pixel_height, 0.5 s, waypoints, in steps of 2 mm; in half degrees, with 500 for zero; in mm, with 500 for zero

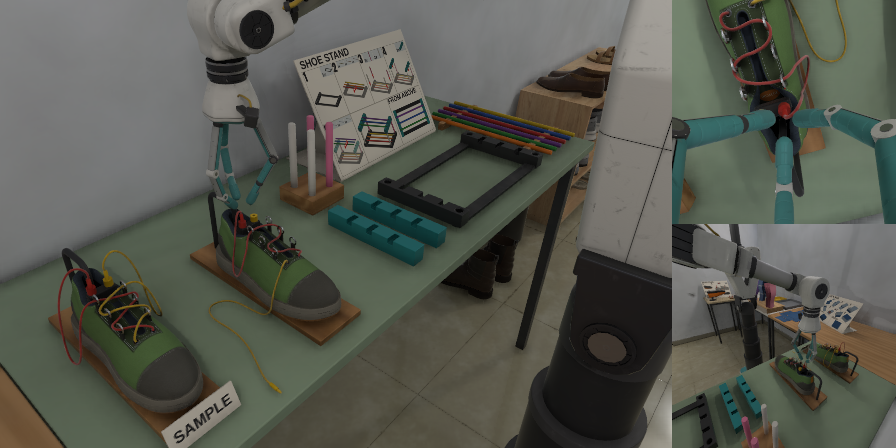R -158 449 774, -1 100 0, -100 -1 -1, 18, tips 0 -15 199, 13 8 200, -13 8 199. Camera 1419, 0 54 84, 100 -1 0

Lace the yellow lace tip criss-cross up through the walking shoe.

R243250474500485498499t500499500i500500500m500500500
